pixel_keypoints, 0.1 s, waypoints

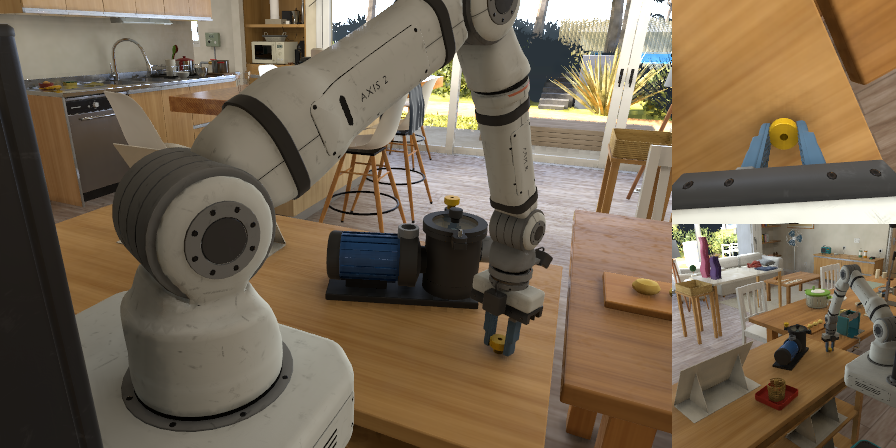R 291 212 866, -1 93 36, 61 29 -73, 30. Base. Camera 528, 1 -93 -36

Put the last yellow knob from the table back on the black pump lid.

R672564487658652476668659501 B500500500
